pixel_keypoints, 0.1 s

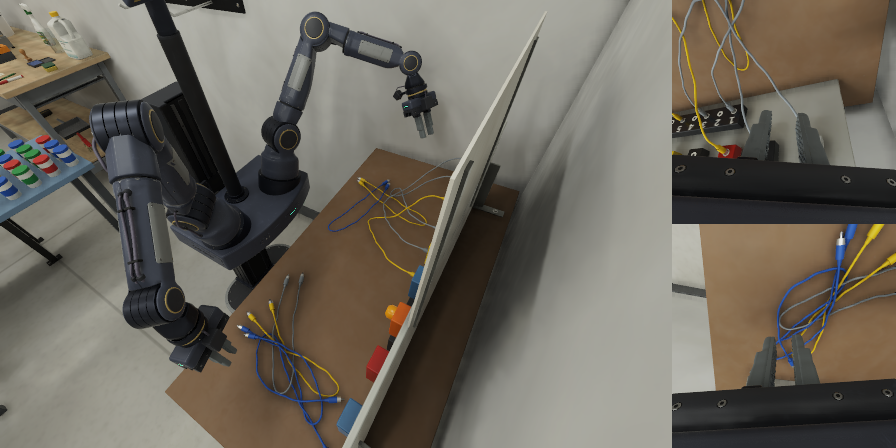R -234 283 652, 29 67 68, 26 -74 62, 16. L 309 -312 1033, 34 87 36, 83 -46 33, 25. Base. Camera 1652, -6 -65 -76

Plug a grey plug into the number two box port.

R367660525392708521402685518 L575304510586355511576361515 B500500500
